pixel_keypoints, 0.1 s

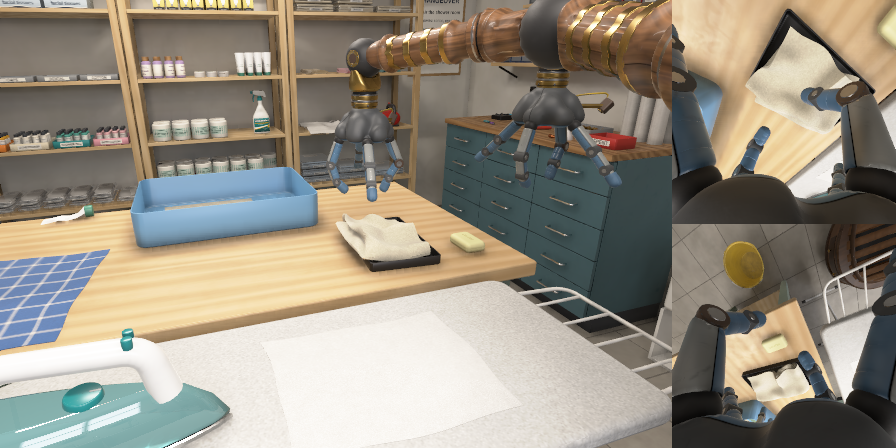R 427 -102 950, 1 94 34, -79 22 -58, 75, tips 0 -47 179, 146 0 158, 0 47 179, -146 0 158. L 66 -91 1065, 2 94 35, 100 -3 5, 72, tips 0 46 179, 146 0 158, 0 -46 179, -146 0 158. Camera 424, -2 -94 -35

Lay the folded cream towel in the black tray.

R708340500712420502687432498t500499500i501500500m500500500r500500500 L525369509542444508507445509t500498500i501500500m500502500r500500500
